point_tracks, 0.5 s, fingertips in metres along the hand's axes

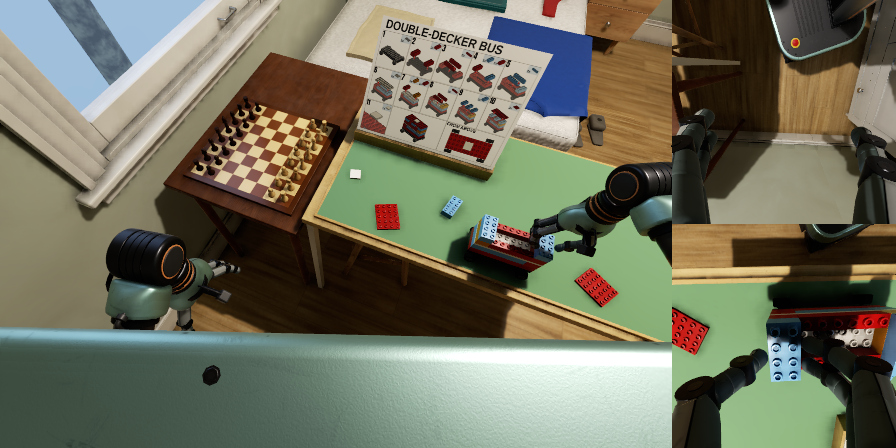R 485 45 692, -2 46 89, -93 -33 15, 32, tips 0 -24 144, 12 25 146, -12 25 146. L -253 153 618, 0 46 89, -38 82 -43, 126, tips 0 75 145, 12 -74 147, -12 -74 147. Base. Camera 771, 0 -46 -89
0: (588.6, 217.7, 0.585)
1: (560.5, 246.6, 0.688)
2: (536.6, 238.9, 0.696)
3 thumb: (0.000, -0.024, 0.144)
4 index: (0.012, 0.025, 0.146)
5 middle: (-0.012, 0.025, 0.146)
10: (184.7, 280.9, 0.512)
11: (189.3, 333.4, 0.587)
12: (229.6, 266.6, 0.650)
13 thumb: (0.000, 0.075, 0.145)
14 index: (0.012, -0.074, 0.147)
15 middle: (-0.012, -0.074, 0.147)
base: (0.000, 0.000, 0.000)

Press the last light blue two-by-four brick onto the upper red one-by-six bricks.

0: (575.1, 184.7, 0.591)
1: (551.7, 215.1, 0.697)
2: (523.7, 214.0, 0.698)
3 thumb: (0.000, -0.030, 0.145)
4 index: (0.012, 0.030, 0.147)
5 middle: (-0.012, 0.030, 0.147)
10: (184.6, 281.0, 0.512)
11: (189.2, 333.5, 0.587)
12: (229.5, 266.7, 0.650)
